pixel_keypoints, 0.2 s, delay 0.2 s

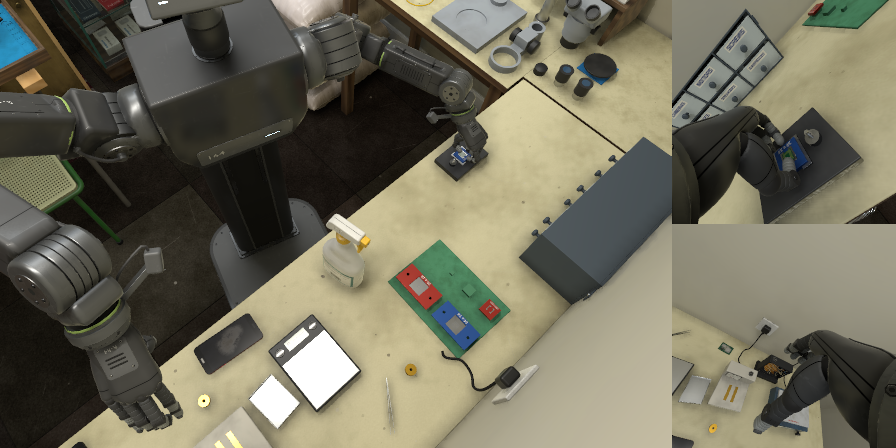R -221 194 595, 0 43 90, 44 81 -38, 81, tips 13 -10 103, 18 89 104, 3 89 105, -11 90 102, -24 88 86. L 343 -182 1260, 0 43 90, -65 -69 33, 10, tips 14 -23 91, 14 -56 92, 6 -36 62, -8 -33 55, -18 -33 50. Base. Camera 1903, 0 -43 -90

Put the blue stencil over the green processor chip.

R287703500 L639352489624389489630397491t500500500i499500499m500501500r500500500l500500500 B500500500
